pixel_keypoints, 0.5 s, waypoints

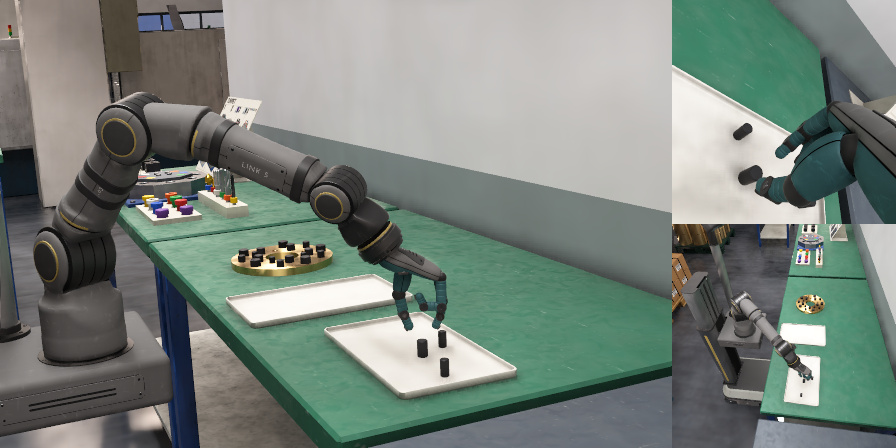R 120 136 1223, 6 98 20, 100 -6 -2, 14, tips 13 20 105, 12 58 106, 5 36 62. Base. Camera 441, -5 -98 -20

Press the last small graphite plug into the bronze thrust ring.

R580545508570670507597668507t500500500i500500500m500500499 B500500500
